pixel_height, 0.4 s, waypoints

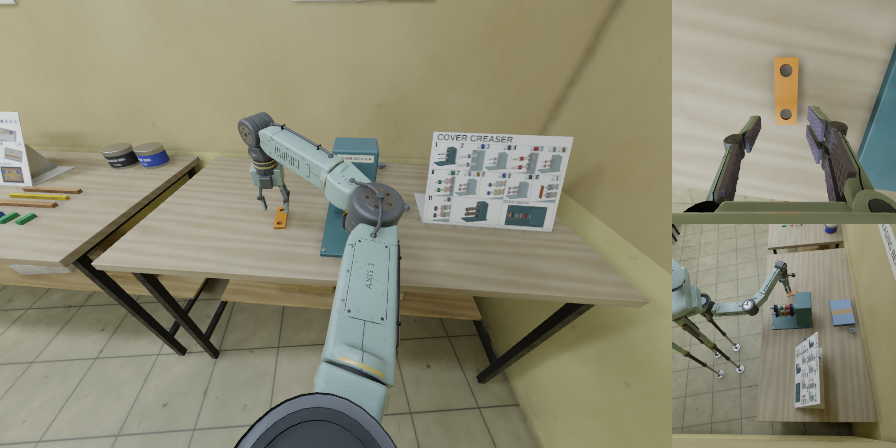R -197 421 596, -2 99 11, 100 1 6, 58. Base. Head -12 40. Camera 506, 0 64 76, 100 0 0

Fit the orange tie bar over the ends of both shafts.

R279211031486499498500 B500500500
